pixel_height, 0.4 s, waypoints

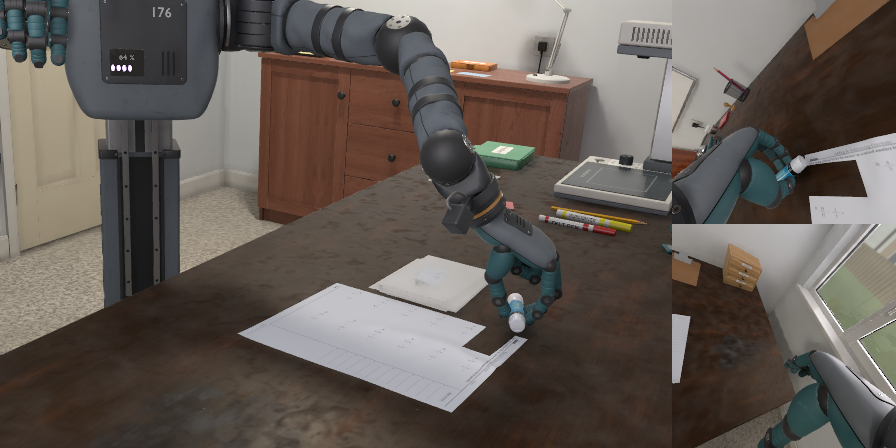R -279 90 823, 0 100 0, 28 0 -96, 96, tips 15 -12 123, 21 106 124, 4 106 125, -13 107 122, -28 104 102. L 249 395 924, 4 98 21, -99 0 16, 14, tips 14 -33 124, 23 -62 125, 6 -62 125, -10 -43 56, -22 -42 51. Camera 420, 2 30 95, 100 -6 0

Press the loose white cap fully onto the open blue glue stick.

R053045330500500500500 L516313020500500500486t504476491i499515494m500510496r500500500l500500500
